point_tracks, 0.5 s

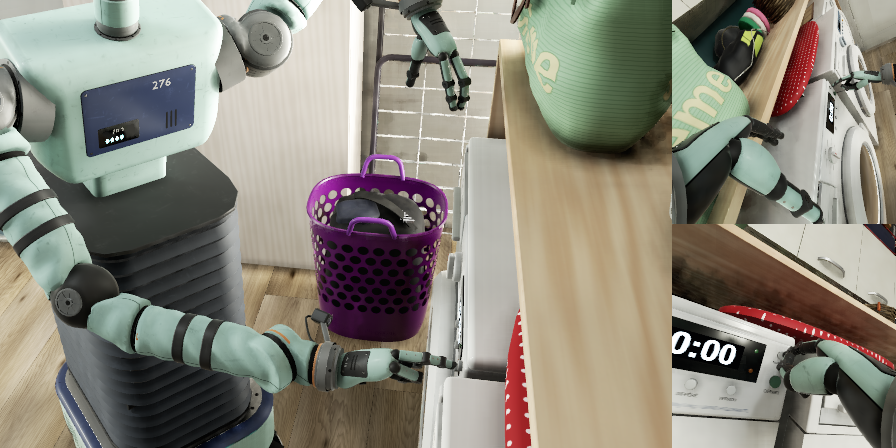R 119 204 976, 86 36 36, 47 -29 -84, 0, tips 28 65 79, 24 91 102, 4 34 54. L 144 -196 1092, -1 83 56, -59 -46 66, 81, tips 13 10 103, 18 -89 104, 3 -90 105. Camera 1491, 0 -83 -56
0: (347.0, 350.3, 0.933)
1: (420.3, 377.7, 0.984)
2: (428.8, 376.0, 0.968)
3: (0.028, 0.065, 0.079)
4: (0.024, 0.091, 0.102)
5: (0.004, 0.034, 0.054)
10: (438.5, 11.4, 1.025)
11: (409.3, 80.1, 1.126)
12: (455.4, 102.9, 1.059)
13: (0.013, 0.010, 0.103)
14: (0.018, -0.089, 0.104)
15: (0.003, -0.090, 0.105)

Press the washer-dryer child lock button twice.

0: (337.3, 348.0, 0.935)
1: (410.5, 375.7, 0.987)
2: (419.0, 374.0, 0.970)
3: (0.028, 0.066, 0.079)
4: (0.024, 0.092, 0.102)
10: (439.0, 11.7, 1.025)
11: (409.7, 80.3, 1.126)
12: (455.9, 103.2, 1.059)
